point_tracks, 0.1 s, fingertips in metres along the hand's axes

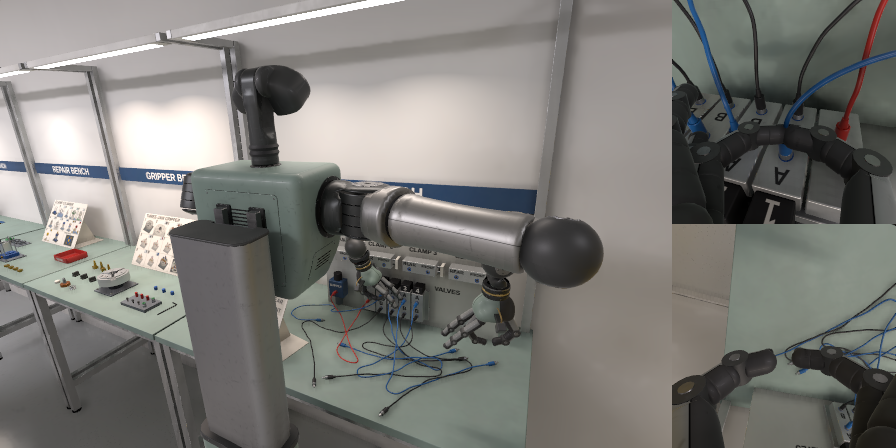R 376 296 895, 6 92 39, -99 1 15, 11, tips 0 -15 129, 23 103 129, 0 14 130, -23 103 129. L 157 282 1345, 38 86 33, -77 10 63, 0, tips 0 8 128, 23 -78 145, 0 -5 131, -23 -77 145. Base. Camera 793, -5 -95 -31
0: (493.1, 302.5, 0.848)
1: (494.7, 343.5, 0.892)
2: (481.3, 343.0, 0.897)
3 thumb: (0.000, -0.015, 0.129)
4 index: (0.023, 0.103, 0.129)
5 middle: (0.000, 0.014, 0.130)
6 ring: (-0.023, 0.103, 0.129)
10: (366.1, 272.7, 1.305)
11: (375.3, 299.1, 1.351)
12: (379.9, 299.3, 1.338)
13 thumb: (0.000, 0.008, 0.128)
14 index: (0.023, -0.078, 0.145)
15 middle: (0.000, -0.005, 0.131)
16 ring: (-0.023, -0.077, 0.145)
base: (0.000, 0.000, 0.000)

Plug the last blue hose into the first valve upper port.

0: (493.3, 302.5, 0.852)
1: (494.9, 343.4, 0.896)
2: (481.6, 342.8, 0.901)
10: (367.9, 270.8, 1.314)
11: (377.1, 297.0, 1.361)
12: (381.7, 297.1, 1.349)
13 thumb: (0.000, -0.004, 0.121)
14 index: (0.023, -0.077, 0.145)
15 middle: (0.000, 0.015, 0.117)
